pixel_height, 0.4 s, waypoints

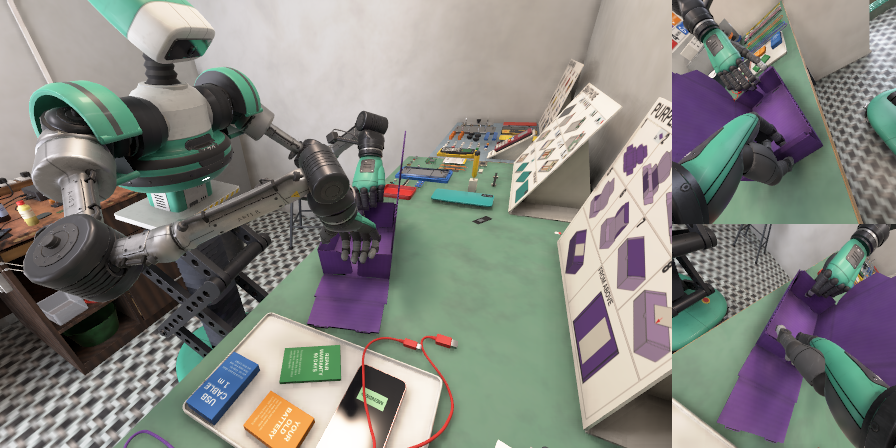R -13 341 432, -2 98 -19, 30 19 93, 0, tips 64 95 80, 23 81 105, 5 84 111, -13 78 106, -32 68 91. L 42 354 684, 1 100 4, 22 -4 97, 2, tips 15 -37 123, 16 -63 125, 7 -44 64, -10 -42 57, -22 -41 52. Base. Camera 395, -4 49 87, 100 8 0

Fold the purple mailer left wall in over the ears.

R342279038495498504500t499501500i503502502m500500500r498502502l500500500 L364216028500500500498t504487496i503518494m500499499r500499499l500499499 B500500500
